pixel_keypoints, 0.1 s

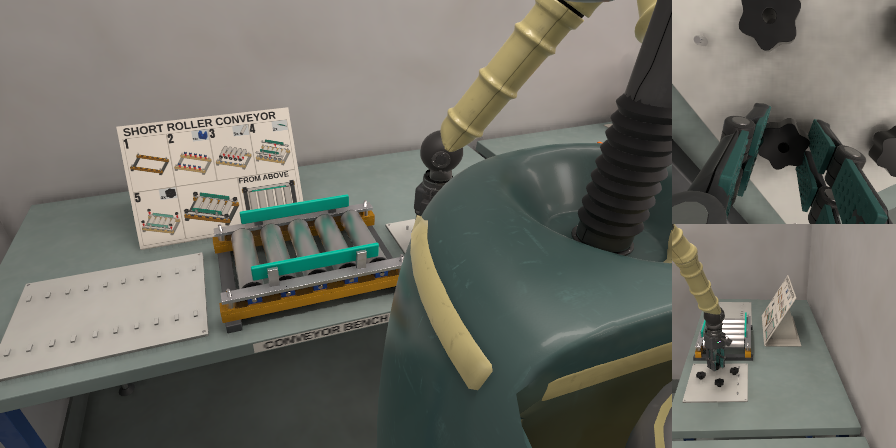R 222 41 1053, 2 83 56, 84 29 -46, 36. Base. Camera 659, -2 -83 -56

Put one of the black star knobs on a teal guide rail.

R598451493584513492602522496 B500500500
